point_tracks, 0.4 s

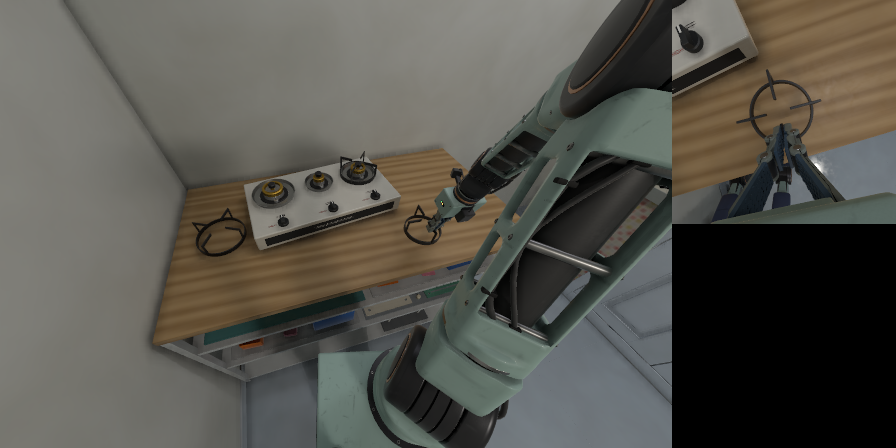R 313 8 722, -6 45 89, 98 -16 14, 3. Camera 1513, 0 -66 -75
0: (451.7, 206.4, 0.615)
1: (428.9, 226.0, 0.720)
2: (435.4, 224.9, 0.723)

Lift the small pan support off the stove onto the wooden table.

0: (448.0, 219.6, 0.647)
1: (427.5, 236.5, 0.753)
2: (433.0, 235.5, 0.755)
